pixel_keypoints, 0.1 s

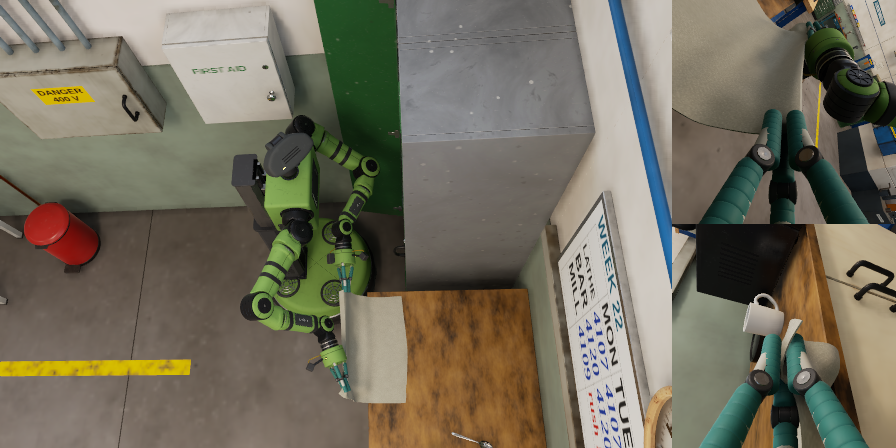R 33 567 2014, 35 90 -27, -70 44 56, 5. L 37 241 2151, 6 98 -21, -20 -19 -96, 6. Camera 2159, -12 -39 -91

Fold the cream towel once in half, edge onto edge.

R499694497512744499509745495 L508547497510595500511596495
